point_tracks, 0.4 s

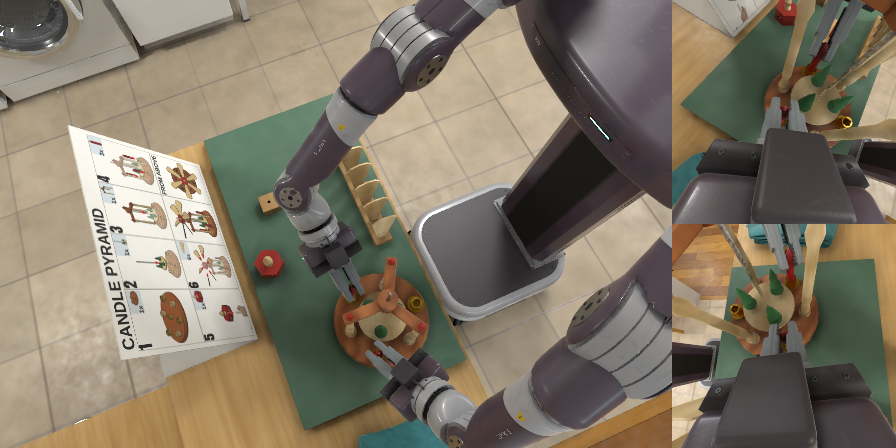R 30 121 843, 42 81 41, -84 52 -16, 13. L 74 227 805, -53 -28 80, 70 -68 22, 13. Camera 932, -4 -35 -94
0: (322.9, 237.0, 0.794)
1: (358.6, 284.5, 0.846)
2: (343.7, 294.1, 0.841)
10: (424.2, 392.5, 0.709)
11: (383.6, 345.8, 0.808)
12: (370.9, 359.7, 0.801)

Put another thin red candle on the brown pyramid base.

0: (323.1, 237.6, 0.799)
1: (355.7, 286.6, 0.849)
2: (346.6, 292.5, 0.846)
10: (423.7, 392.2, 0.713)
11: (380.9, 348.6, 0.811)
12: (373.1, 357.1, 0.806)
